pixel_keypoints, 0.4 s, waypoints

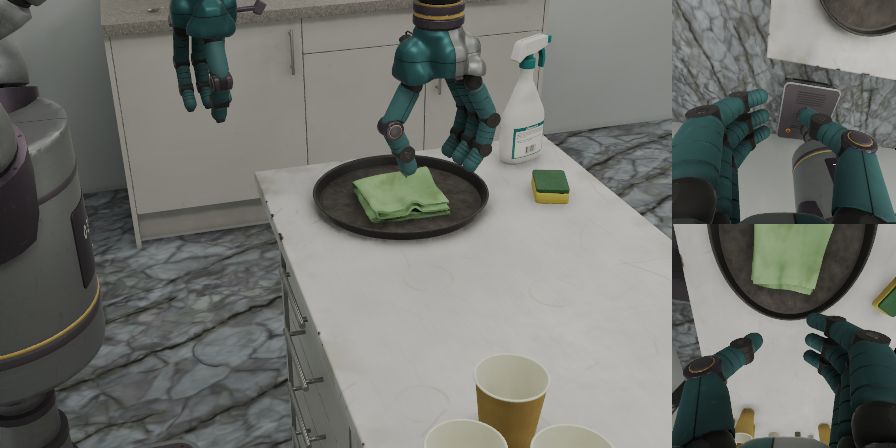R 174 -121 1500, 3 88 48, 91 -22 34, 74, tips 0 -52 232, 37 49 235, 0 50 235, -37 50 235. L -245 -244 1698, 3 88 48, 39 43 -82, 52, tips 0 42 232, 37 -39 235, 0 -38 234, -37 -39 235. Camera 783, -3 -88 -48

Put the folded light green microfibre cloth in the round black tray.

done
